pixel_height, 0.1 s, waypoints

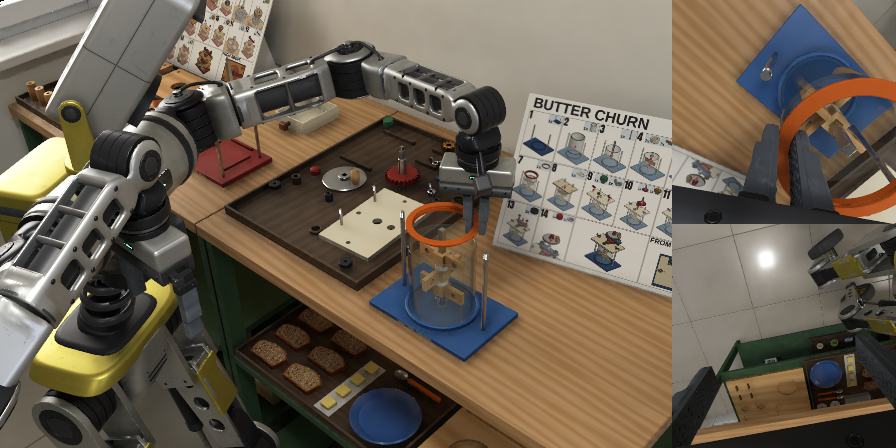R -260 638 747, 0 100 0, -71 0 70, 110. L 172 771 1058, 0 100 0, -96 0 29, 10. Base. Camera 970, -4 58 81, 100 7 0

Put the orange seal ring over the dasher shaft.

R163304331 L475227192500501500490 B500500500
